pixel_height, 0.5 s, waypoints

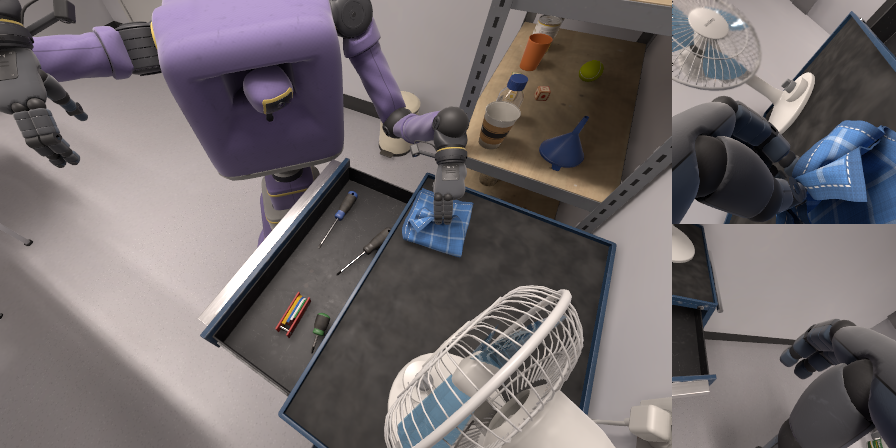R -422 295 380, 0 100 0, 22 0 -97, 83, tips 17 -11 104, 26 92 107, 7 92 107. L 205 585 403, 13 92 -38, 23 34 91, 0, tips 17 -32 106, 26 -46 108, 7 -46 108. Camera 772, -5 83 56, 100 6 0

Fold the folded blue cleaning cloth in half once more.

R071133477 L446203182500497497501t502483494i500512494m500508496
